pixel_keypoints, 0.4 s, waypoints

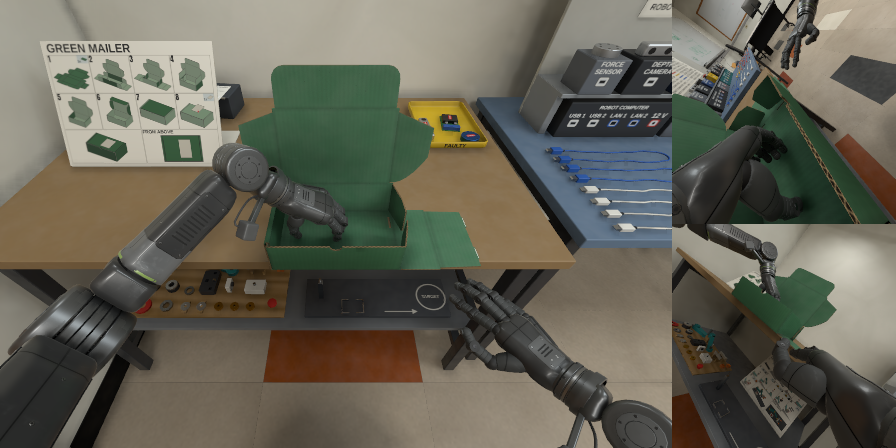R 254 206 543, -30 21 93, -43 -90 6, 31, tips 62 89 69, 25 129 112, 4 142 110, -17 139 102, -34 112 97. L -39 22 621, 3 51 86, -100 1 3, 63, tips 13 -7 124, 21 -86 126, 4 -84 125, -12 -86 122, -28 -88 109. Base. Head 0 37. Camera 1263, 0 -69 -72

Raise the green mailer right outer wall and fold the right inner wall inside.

R682681583635686566622645567t492500502i501508493m500506496r500505495l497507493 L475471516465520512496519512t502494500i500503500m500500500r500500500 B500500500
